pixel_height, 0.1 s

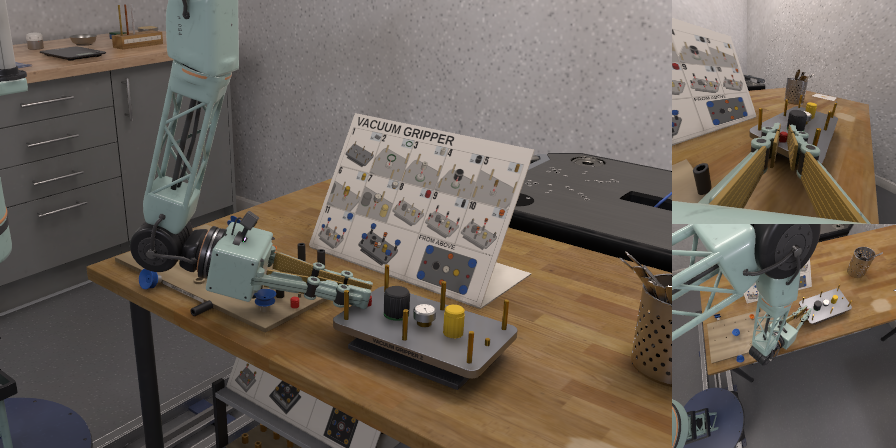R 35 578 1135, 97 23 -12, -13 1 -99, 15. Base. Camera 650, 0 37 93, 100 0 0

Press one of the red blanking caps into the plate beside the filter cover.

R355291073500500499514 B500500500
